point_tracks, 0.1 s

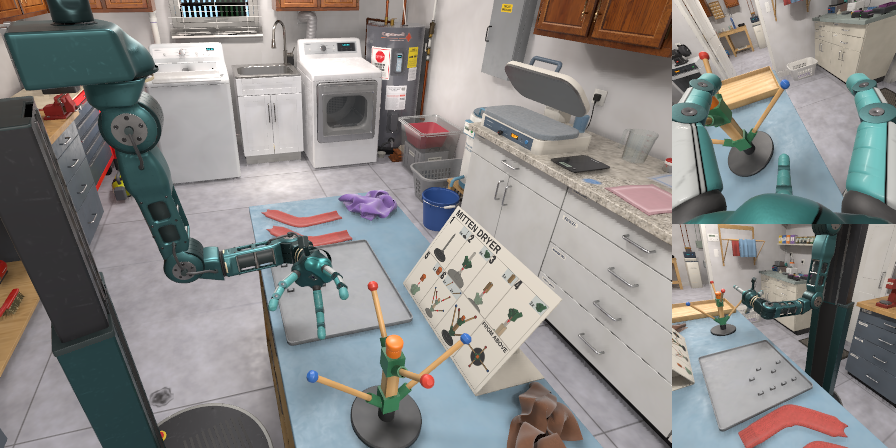R -49 184 852, 4 67 -74, -75 51 42, 148, tips 0 -84 152, 73 42 152, -73 42 152. Base. Camera 834, 1 -85 -52
0: (311.7, 267.4, 0.941)
1: (342.2, 292.9, 0.817)
2: (283.9, 326.5, 0.887)
3: (0.000, -0.084, 0.152)
4: (0.073, 0.042, 0.152)
5: (-0.073, 0.042, 0.152)
base: (0.000, 0.000, 0.000)

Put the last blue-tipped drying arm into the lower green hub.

0: (311.4, 264.4, 0.943)
1: (341.8, 289.4, 0.819)
2: (283.5, 323.2, 0.889)
